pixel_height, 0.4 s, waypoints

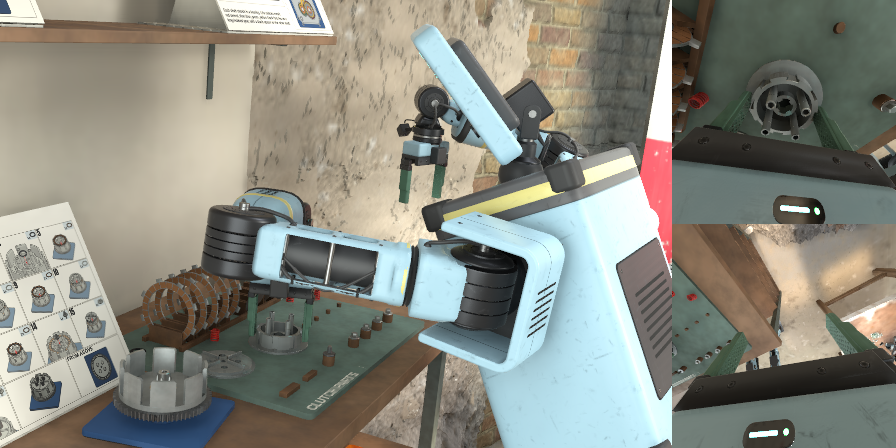R 222 379 1901, 0 100 0, 67 0 74, 110. L -53 568 1485, 0 100 0, 100 0 -10, 86. Base. Camera 602, 2 24 97, 100 -9 0

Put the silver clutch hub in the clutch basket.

R420194223 L278327041500500500485 B500500500
